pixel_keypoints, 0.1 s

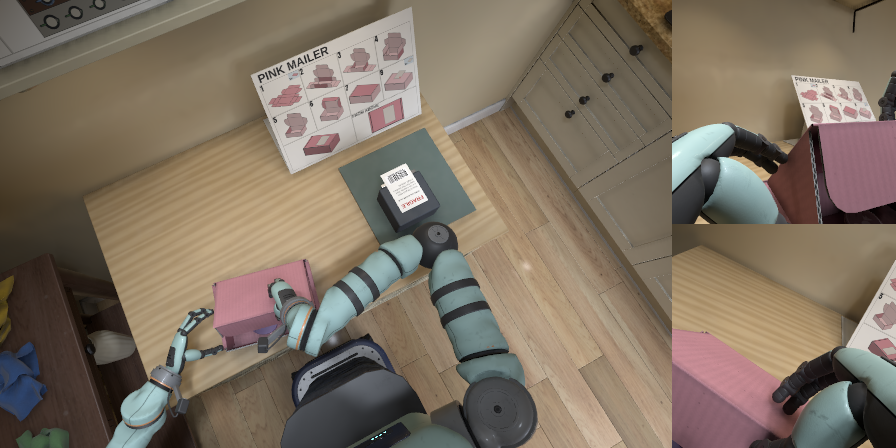R -131 175 893, -27 44 86, -27 -89 37, 34, tips 13 16 104, 18 63 106, 3 63 106. L -275 240 921, 73 -25 64, 26 96 8, 73, tips 13 3 105, 18 -82 106, 4 -82 105. Base. Camera 1940, 0 -27 -96

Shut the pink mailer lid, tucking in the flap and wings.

R449600505442634510438608502t499511498i500500500m500494499 L324693500383683500372631501t500500500i500500500m500500500 B500500500
